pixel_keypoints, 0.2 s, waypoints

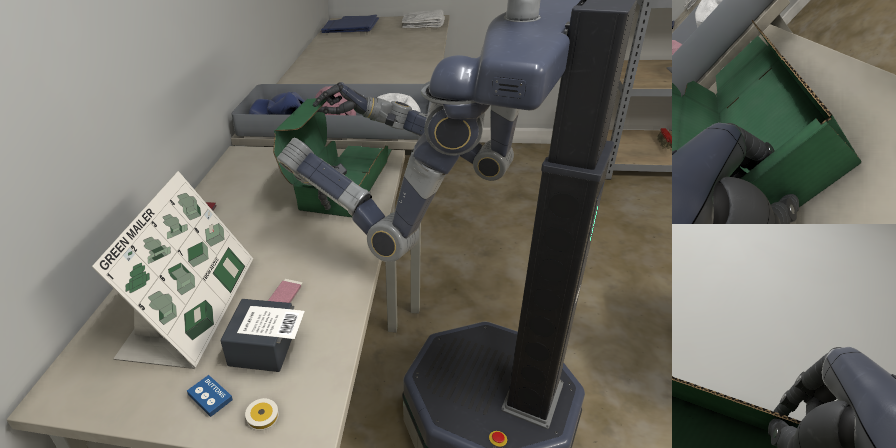R -48 -327 1524, -93 37 4, -35 -83 -43, 0, tips 16 44 122, 17 58 125, 6 45 62, -11 44 56, -22 42 51. L -23 -50 1477, 7 82 57, -38 55 -74, 3, tips 16 -45 121, 21 -63 125, 4 -63 124, -13 -63 121, -27 -63 108. Base. Camera 812, -8 -83 -56

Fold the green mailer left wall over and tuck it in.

R519296496482329497480319498t500502499i500497499m500500501r500500500l501499500 L487419504490477505492474501t502476487i499518493m500508497r500503499l500500500 B500500500
